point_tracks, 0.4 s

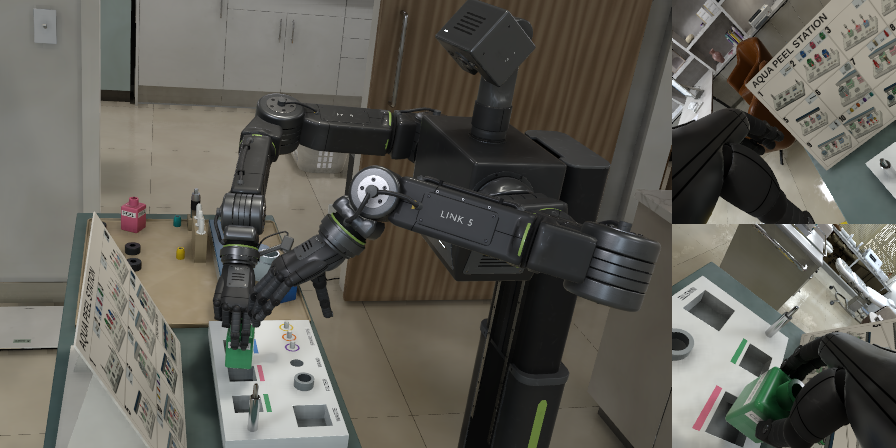R -156 183 1363, -11 91 40, 4 40 -91, 38, tips 13 13 105, 19 64 105, 5 64 105, -9 36 47, -19 35 42. L -59 117 1106, -11 91 39, 97 0 25, 81, tips 13 10 103, 18 -89 104, 3 -90 105, -11 -90 102, -24 -88 86. Base. Camera 836, 11 -91 -39
0: (244.5, 269.6, 1.316)
1: (241.0, 325.4, 1.390)
2: (238.6, 344.0, 1.337)
3: (0.013, 0.013, 0.105)
4: (0.019, 0.064, 0.105)
5: (0.005, 0.064, 0.105)
6: (-0.009, 0.036, 0.047)
7: (-0.019, 0.035, 0.042)
10: (298.6, 229.1, 1.059)
11: (327.1, 310.2, 1.119)
12: (253.1, 311.9, 1.094)
13: (0.013, 0.010, 0.103)
14: (0.018, -0.089, 0.104)
15: (0.003, -0.090, 0.105)
16: (-0.011, -0.090, 0.102)
17: (-0.024, -0.088, 0.086)
base: (0.000, 0.000, 0.000)

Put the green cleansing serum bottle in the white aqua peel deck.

0: (254.5, 301.6, 1.252)
1: (247.4, 361.0, 1.319)
2: (250.7, 376.7, 1.280)
3: (0.015, 0.043, 0.096)
4: (0.018, 0.048, 0.101)
5: (0.005, 0.050, 0.101)
6: (-0.009, 0.036, 0.046)
7: (-0.018, 0.035, 0.042)
10: (298.7, 229.2, 1.059)
11: (327.1, 310.4, 1.119)
12: (253.1, 311.9, 1.093)
